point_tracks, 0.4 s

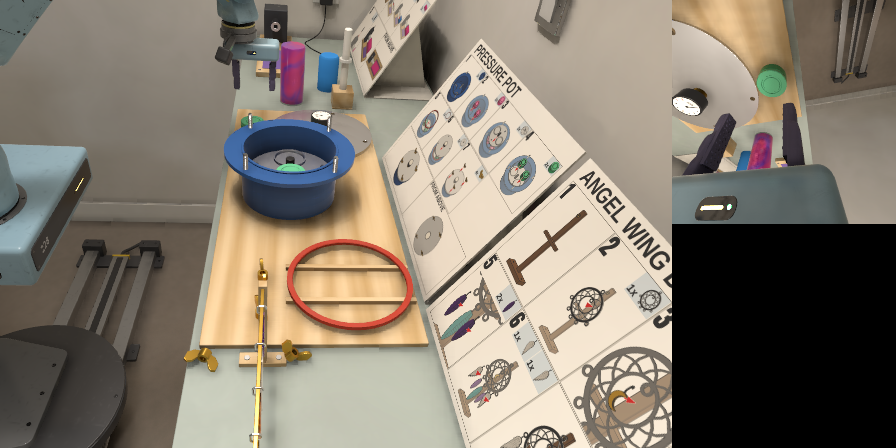R -195 -287 1049, -8 79 60, -99 -2 -11, 59. Base. Camera 549, 8 -79 -60
0: (237.3, 20.6, 0.976)
1: (258.6, 82.5, 1.053)
2: (219.4, 80.5, 1.044)
base: (0.000, 0.000, 0.000)

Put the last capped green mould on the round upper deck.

0: (237.1, 44.4, 1.013)
1: (257.8, 102.5, 1.090)
2: (219.9, 100.7, 1.081)
